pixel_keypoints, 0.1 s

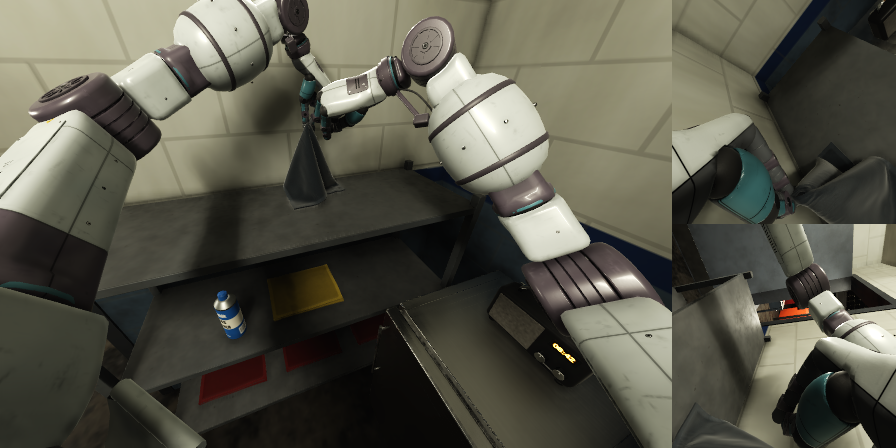R -18 -225 549, -32 18 93, -95 1 -33, 0, tips 13 56 149, 28 60 154, 8 54 84. L -83 -333 710, -34 65 68, -88 3 -47, 0, tips 20 -47 154, 25 -65 155, 9 -56 78. Head 25 33. Camera 1563, 0 -84 -54

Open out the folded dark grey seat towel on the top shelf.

R507304488494357491486356491t506496501i501504501m500500503 L483276493469337492475339492t505468487i506530486m500500500
